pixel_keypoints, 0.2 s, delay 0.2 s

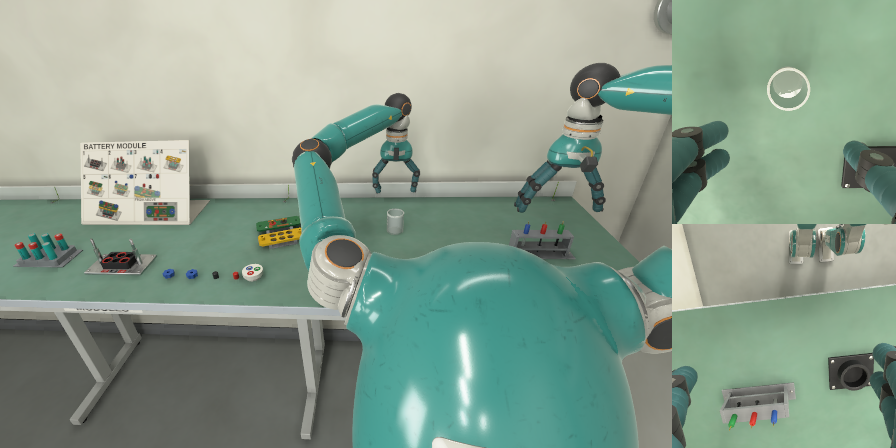R 463 -41 753, 5 86 51, -99 -3 16, 126, tips 0 -75 146, 12 74 147, -12 74 147. L 178 -111 1088, 5 86 51, 99 3 -16, 86, tips 0 54 146, 12 -49 147, -12 -49 147. Camera 645, -5 -86 -51

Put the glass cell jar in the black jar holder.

R737386500 L560401543574456542543455540t500498500i500499500m500499500
